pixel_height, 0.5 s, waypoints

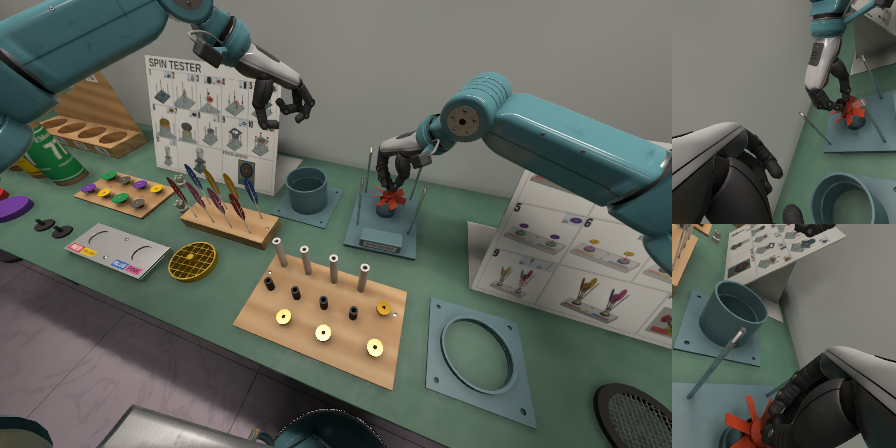R 121 323 400, 1 100 1, -54 0 84, 9, tips 15 33 124, 21 56 125, 4 59 125. L -97 213 440, 0 100 0, -86 0 -51, 19, tips 17 -23 106, 17 -71 107, 6 -44 74. Base. Head 12 49. Camera 425, 0 76 65, 100 0 0

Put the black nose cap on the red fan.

R389183101500500500491t501511497i500496499m500494497 L287126212500500500501t500500500i500500500m500500500 B500500500
